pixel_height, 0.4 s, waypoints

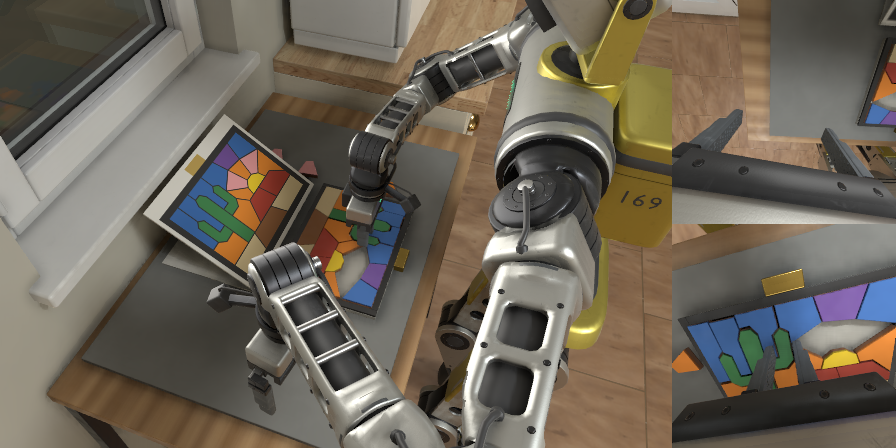R 61 794 677, 0 100 0, -33 0 -94, 25. L -56 669 333, -1 100 0, 50 0 87, 110. Base. Camera 839, 0 75 66, 100 0 0

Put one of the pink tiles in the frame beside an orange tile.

R365229056 B500500500
